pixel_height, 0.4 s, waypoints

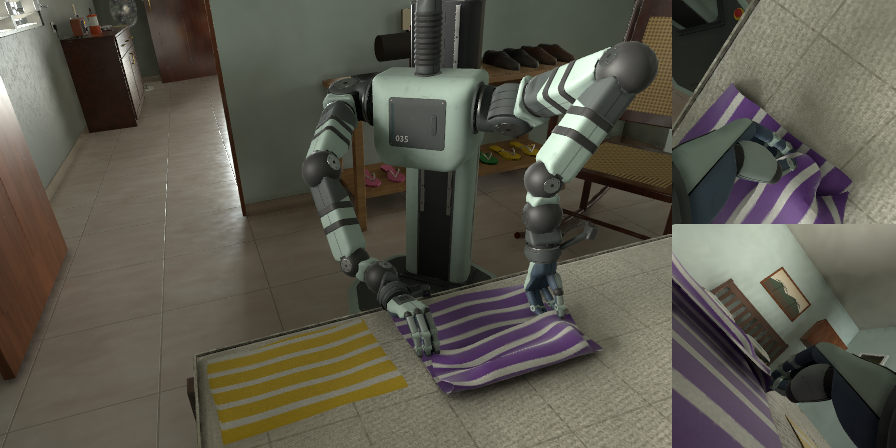R 131 607 646, 25 63 -74, 17 -78 -61, 0, tips 15 38 104, 19 50 107, 3 44 105, -11 44 103. L 396 611 726, 23 64 -73, 19 -77 -62, 0, tips 11 -36 103, 18 -45 106, 1 -46 106, -11 -45 103. Camera 636, -3 47 88, 100 7 0

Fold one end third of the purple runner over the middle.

R425340034503500501523t498484500i498506498m500513500r500512500 L553304034502500500522t502513501i499488500m502488498r501489499
